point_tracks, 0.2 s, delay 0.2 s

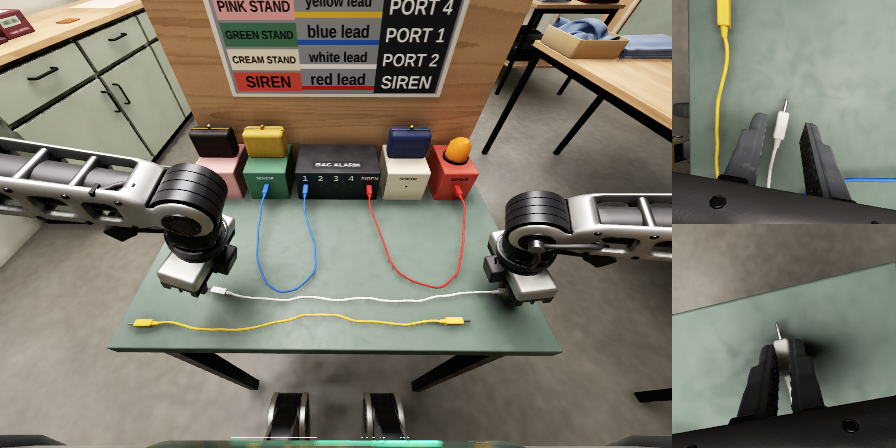R 321 123 457, 34 61 72, -1 77 -64, 11. L -221 91 418, -33 55 77, 19 -75 63, 29. Base. Head 0 50. Camera 446, 0 -64 -77
0: (520.1, 256.4, 0.371)
1: (503.8, 281.6, 0.467)
2: (511.0, 297.1, 0.447)
10: (198.8, 241.2, 0.327)
11: (212.8, 263.7, 0.434)
12: (197.6, 289.5, 0.403)
base: (0.000, 0.000, 0.000)
head: (0.001, 0.879)

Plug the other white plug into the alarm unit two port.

0: (520.0, 256.2, 0.371)
1: (504.9, 284.1, 0.463)
2: (509.6, 294.2, 0.451)
10: (204.1, 247.3, 0.337)
11: (216.9, 267.0, 0.446)
12: (201.5, 294.0, 0.413)
